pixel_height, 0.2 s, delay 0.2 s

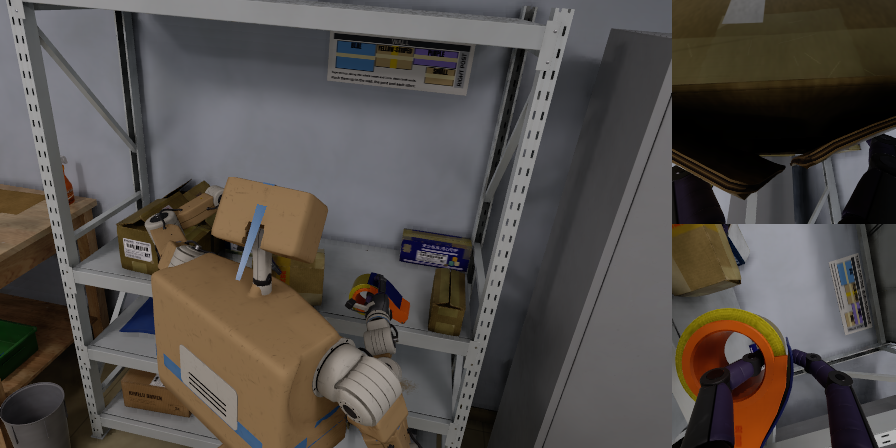R 163 730 1157, 1 -7 100, 32 -94 -7, 20, tips 0 -23 146, 0 13 146. L -123 838 1443, 71 71 0, -1 1 100, 126, tips 0 93 134, 0 -87 138. Base. Camera 976, 3 43 90, 100 -7 0

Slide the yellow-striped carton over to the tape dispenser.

R374282247500500500485t500529488i500464478 L281256149500500500500t500499502i500497499 B500500500
